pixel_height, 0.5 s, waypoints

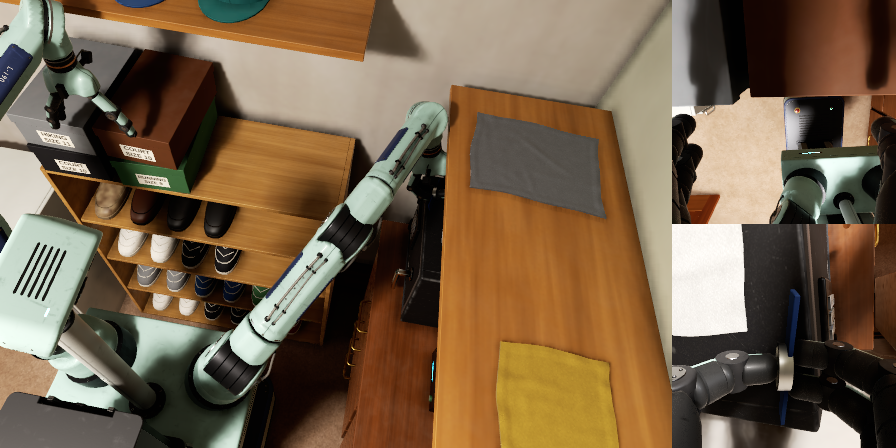R 362 1087 811, 31 95 -11, -89 33 33, 6, tips 0 -15 158, 15 13 159, -15 13 159. L -529 885 834, 0 100 0, 99 0 -16, 152, tips 0 92 177, 15 -91 178, -15 -91 178. Camera 1398, 6 84 54, 100 -7 0

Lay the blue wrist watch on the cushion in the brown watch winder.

R434192322499500499494t500508496i500495498m500495498
